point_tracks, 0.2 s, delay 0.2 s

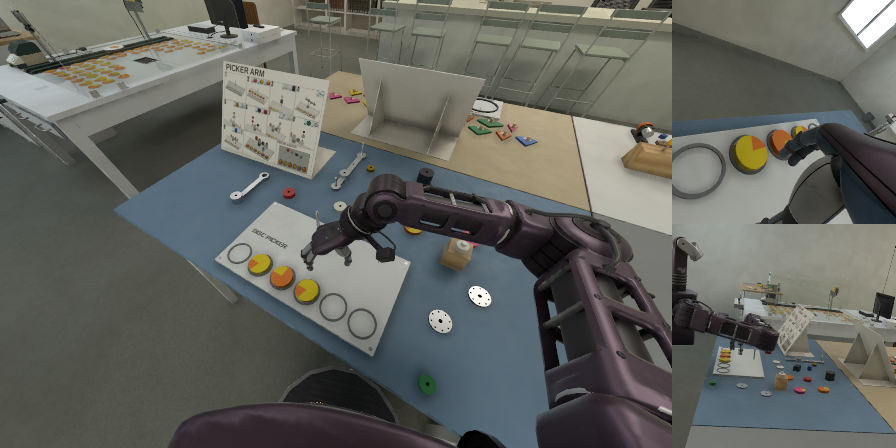R -15 85 484, 0 63 77, -100 4 -3, 66, tips 12 0 104, 20 79 105, 5 79 105, -8 34 55, -18 33 49. Base. Camera 512, 0 -63 -78
0: (325.9, 228.0, 0.391)
1: (347.7, 261.3, 0.485)
2: (307.9, 263.1, 0.482)
3: (0.012, 0.000, 0.104)
4: (0.020, 0.079, 0.105)
5: (0.005, 0.079, 0.105)
6: (-0.008, 0.034, 0.055)
7: (-0.018, 0.033, 0.049)
base: (0.000, 0.000, 0.000)

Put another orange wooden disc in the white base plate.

0: (357.3, 209.4, 0.411)
1: (371.1, 252.7, 0.492)
2: (335.8, 239.1, 0.515)
7: (-0.018, 0.033, 0.050)
